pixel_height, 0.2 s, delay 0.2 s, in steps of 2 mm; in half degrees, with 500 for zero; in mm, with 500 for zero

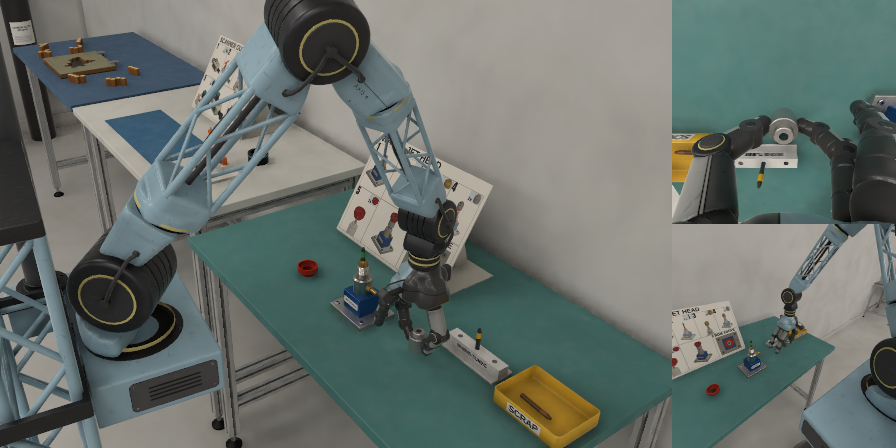R 165 851 1072, 0 100 0, -52 0 86, 30, tips 0 -28 175, 30 95 177, 0 25 177, -30 94 177. Camera 1734, 0 48 88, 100 0 0

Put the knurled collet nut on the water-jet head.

R418315467500457501485t500526490i500501499m500461481r500500500
